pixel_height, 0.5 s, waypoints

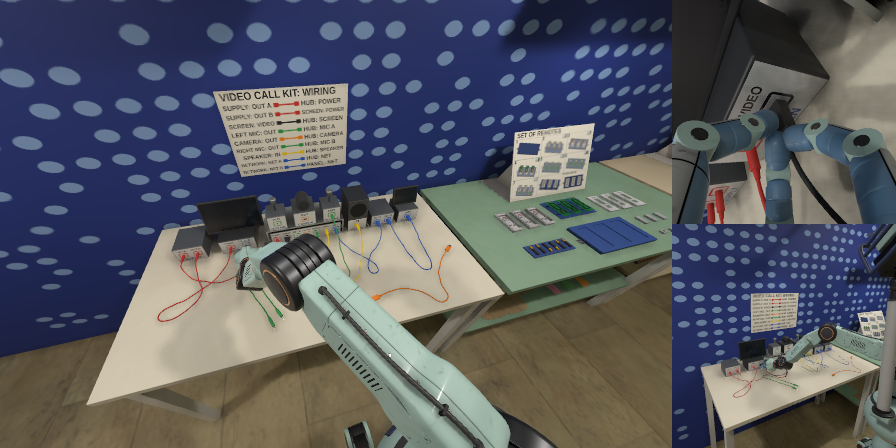R -353 689 571, -40 44 80, 9 89 -44, 2, tips 0 -13 146, 1 7 140, -7 -1 139. Base. Head -14 44. Camera 731, 0 69 72, 100 0 0

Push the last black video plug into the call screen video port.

R246247043501500500498t500501500i493494496m509503497 B500500500
